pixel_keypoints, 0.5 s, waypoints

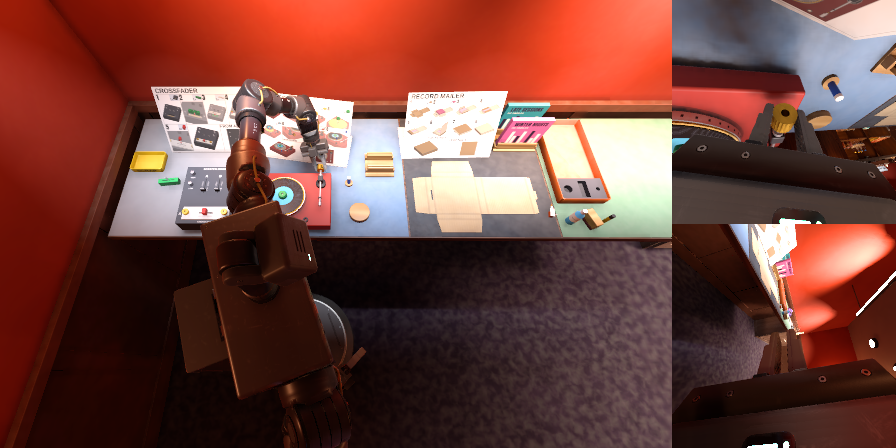R 82 418 1037, 71 -62 34, 4 -45 -89, 10. L -67 -248 1392, 24 74 63, 96 -11 -24, 30. Base. Camera 1273, -1 -41 -91

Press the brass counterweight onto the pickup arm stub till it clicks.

R498732500 L476383494486420496481420491 B500500500
